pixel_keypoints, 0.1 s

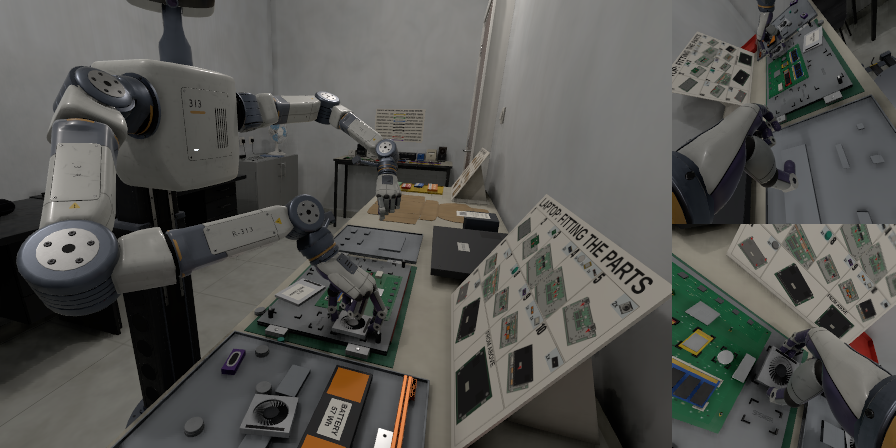R 33 183 627, -3 95 30, 95 13 -30, 59, tips 15 10 124, 23 85 126, 6 85 125, -10 42 56, -22 41 51. L 143 -19 1038, -3 95 30, 7 -30 95, 34, tips 15 -13 109, 15 -80 110, 6 -44 75, -10 -40 66, -21 -39 60. Base. Camera 380, 3 -95 -30

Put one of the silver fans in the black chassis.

R519557500501637496533647503t500514499i499493500m500492499r500500500l500500500 L546434500543487496544492505t500500500i500500499m500500500r500500500l500500501
